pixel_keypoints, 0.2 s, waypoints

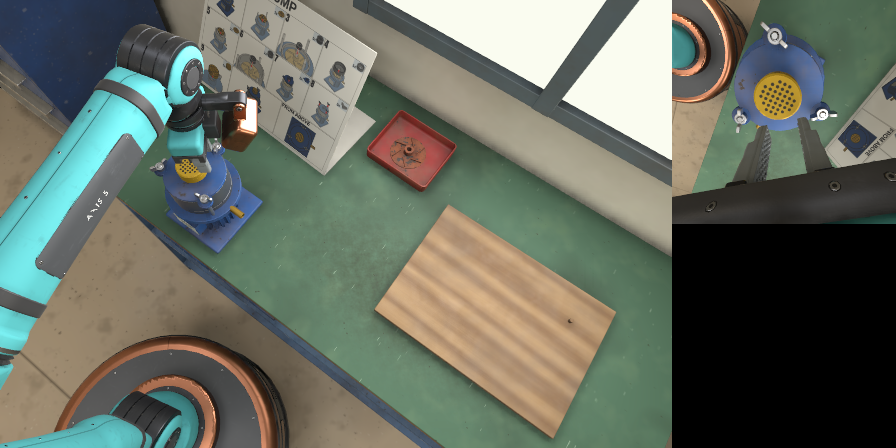R -227 -117 785, -3 37 93, -6 -93 37, 31. Camera 922, 2 -37 -93

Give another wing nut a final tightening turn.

R355308525381387525366358518
